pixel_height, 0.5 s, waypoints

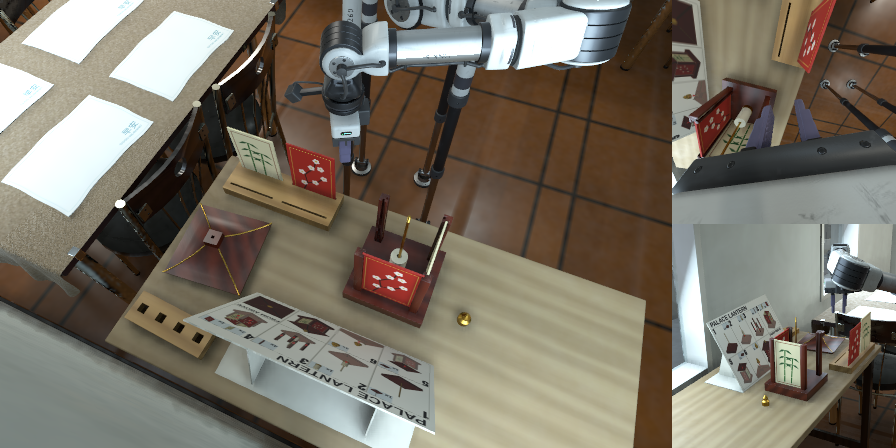R -1 648 525, 0 100 -1, -8 1 100, 30. Base. Camera 929, -2 88 48, 100 3 0

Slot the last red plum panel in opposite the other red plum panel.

R308140229501551500500 B500500500
